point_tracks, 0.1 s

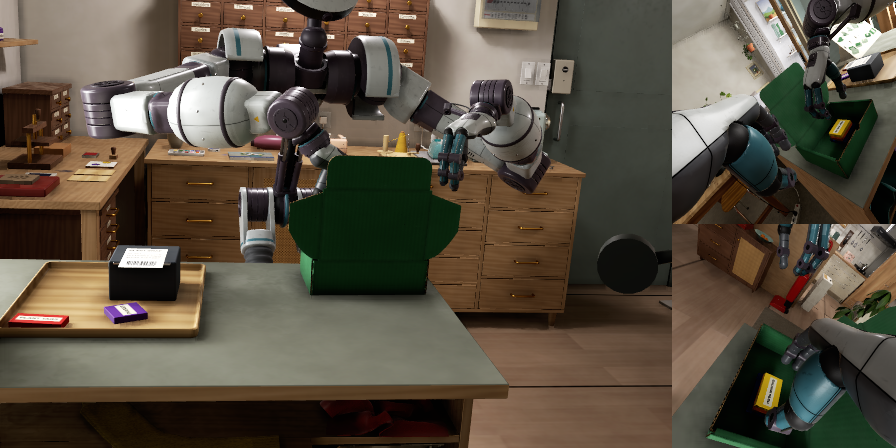R 20 0 1561, -6 97 24, 100 4 8, 77, tips 22 9 153, 30 106 154, 5 107 154. L 249 -96 1658, -20 98 -7, 39 15 91, 30, tips 21 -33 153, 30 -83 155, 6 -84 154. Base. Camera 1361, 6 -97 -24
0: (348.4, 164.4, 1.532)
1: (321.1, 221.9, 1.557)
2: (368.5, 223.7, 1.565)
3: (0.022, 0.009, 0.153)
4: (0.030, 0.106, 0.154)
5: (0.005, 0.107, 0.154)
10: (461.2, 124.7, 1.667)
11: (453.6, 180.9, 1.681)
12: (447.7, 176.2, 1.635)
13: (0.021, -0.033, 0.153)
14: (0.030, -0.083, 0.155)
15: (0.006, -0.084, 0.154)
base: (0.000, 0.000, 0.000)

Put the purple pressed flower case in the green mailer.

0: (335.4, 160.9, 1.528)
1: (308.5, 217.7, 1.561)
2: (355.9, 221.3, 1.553)
3: (0.021, 0.010, 0.153)
10: (460.7, 124.6, 1.666)
11: (453.1, 180.8, 1.680)
12: (447.2, 176.1, 1.635)
